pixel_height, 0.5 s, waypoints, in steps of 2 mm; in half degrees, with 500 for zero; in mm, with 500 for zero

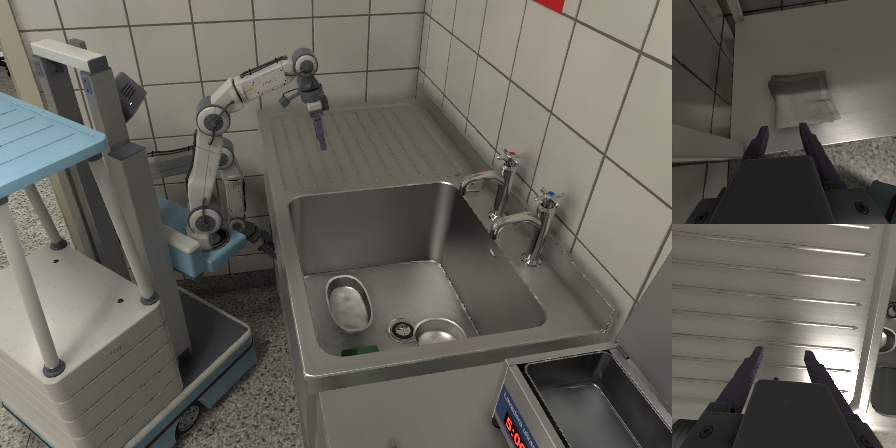R -40 728 1418, 17 98 3, 19 0 -98, 60. L -215 1357 1630, 62 78 9, 14 0 -99, 44. Camera 1690, 0 59 81, 100 -1 0

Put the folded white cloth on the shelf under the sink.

R320140481 L269252179499497514500
